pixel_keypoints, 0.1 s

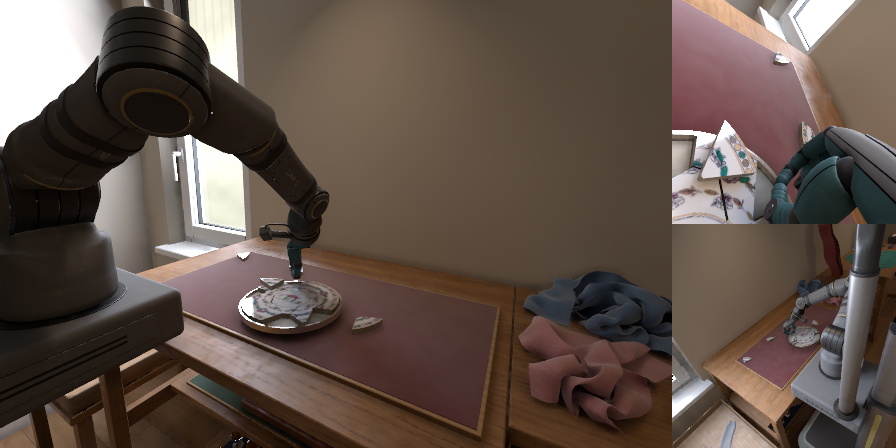R -91 121 699, -2 99 17, -22 -17 96, 0, tips 15 32 90, 16 43 92, 5 36 62. Base. Camera 1096, 1 -98 -22

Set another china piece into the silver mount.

R447495475448579474449572484t500493501i499511500m500500500
